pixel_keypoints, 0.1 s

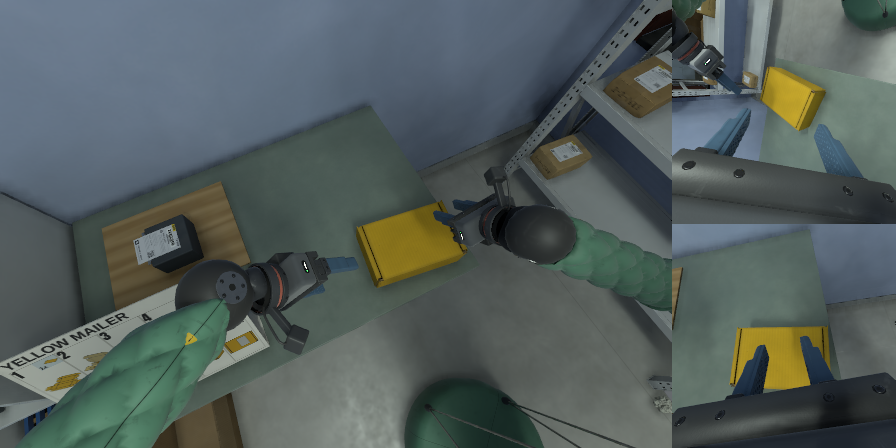R 238 -28 650, -30 -21 93, 87 -47 17, 40. L -5 90 525, 67 1 74, -63 54 56, 80. Base. Camera 1655, -3 -39 -92

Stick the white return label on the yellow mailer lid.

R655496500 L439591500 B527511503
